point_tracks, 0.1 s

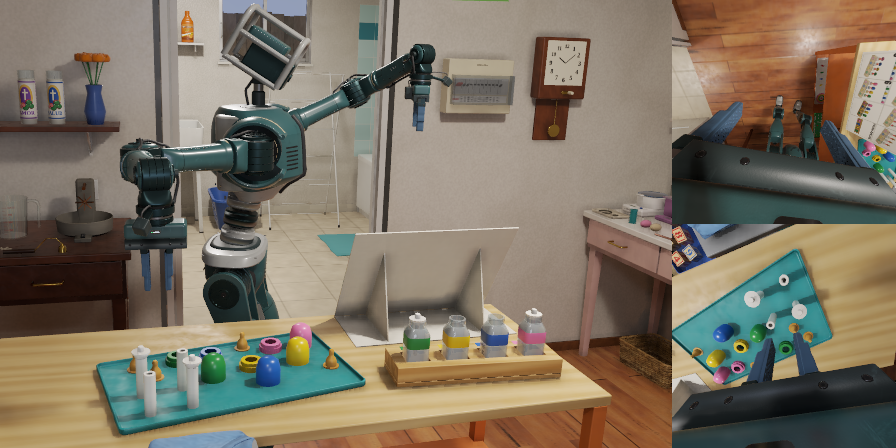R -336 112 1335, -3 97 25, -98 2 -19, 27. L 249 -301 2148, -4 97 25, -1 25 -97, 110. Base. Camera 689, 3 -97 -25
0: (154.9, 220.7, 1.305)
1: (169.9, 281.7, 1.340)
2: (144.4, 282.6, 1.331)
10: (419.5, 83.8, 2.118)
11: (419.0, 126.4, 2.085)
12: (414.8, 121.6, 2.211)
base: (0.000, 0.000, 0.000)

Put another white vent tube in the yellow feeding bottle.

0: (138.0, 242.8, 1.306)
1: (153.1, 303.4, 1.340)
2: (127.5, 304.3, 1.332)
10: (419.4, 83.4, 2.117)
11: (419.1, 126.0, 2.084)
12: (414.8, 121.3, 2.210)
